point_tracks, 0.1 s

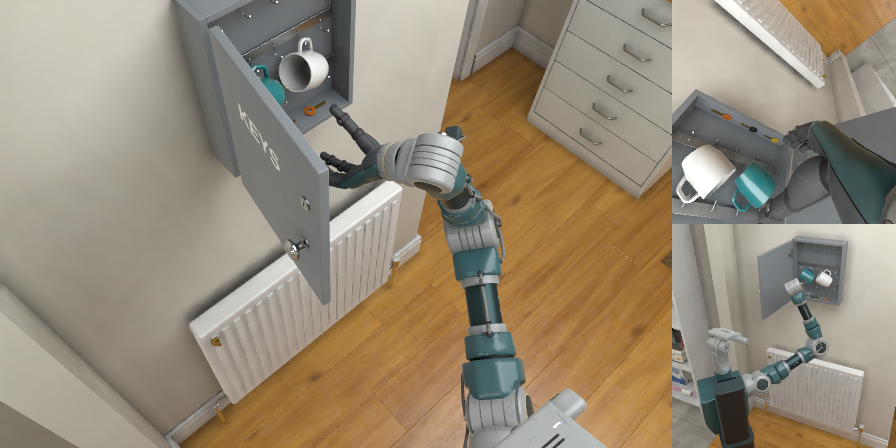R -10 -148 985, -72 -62 32, -21 63 75, 92, tips 15 -7 125, 21 100 125, 4 101 125, -13 101 121, -28 103 103. Camera 2089, 0 -54 -84
0: (381.9, 177.7, 0.946)
1: (336.0, 109.8, 0.943)
2: (322.7, 159.4, 1.027)
3: (0.015, -0.007, 0.125)
4: (0.021, 0.100, 0.125)
5: (0.004, 0.101, 0.125)
6: (-0.013, 0.101, 0.121)
7: (-0.028, 0.103, 0.103)

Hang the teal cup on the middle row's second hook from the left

0: (383.5, 178.5, 0.945)
1: (337.5, 110.6, 0.943)
2: (324.4, 160.5, 1.027)
3: (0.015, -0.007, 0.124)
7: (-0.028, 0.101, 0.105)
